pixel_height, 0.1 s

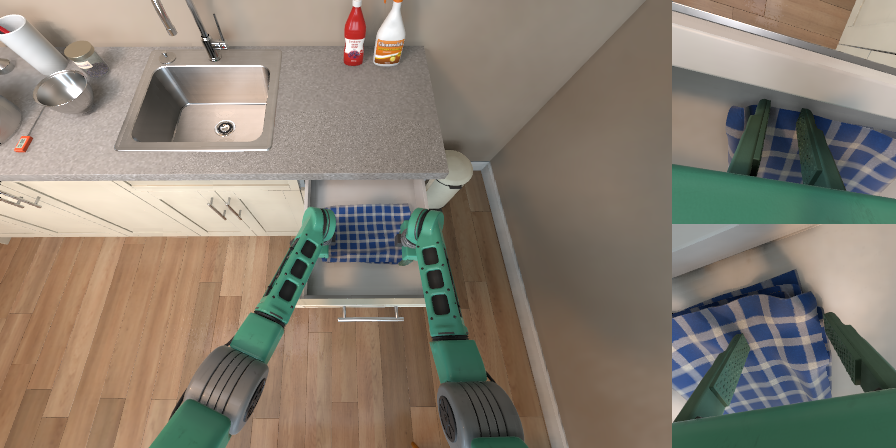R 224 817 222, 0 100 1, -3 1 -100, 84. L -47 837 233, 0 100 0, 0 0 100, 29. Base. Head 0 69. Camera 849, 0 93 36, 100 0 0

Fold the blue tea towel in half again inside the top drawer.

R403248042500500500490 L322248010500500500501 B500500500
